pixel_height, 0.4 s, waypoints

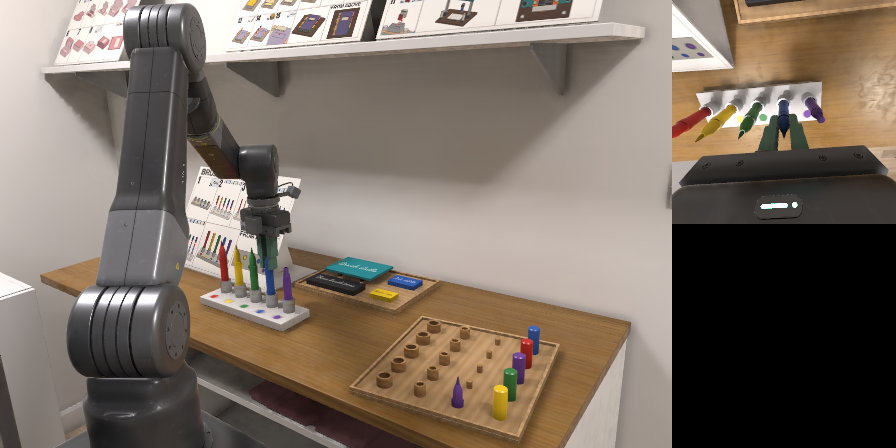R -166 404 1148, 0 100 0, 78 0 -62, 14. Base. Camera 529, -1 27 96, 100 4 0

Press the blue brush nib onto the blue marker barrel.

R268263122500500500486 B500500500
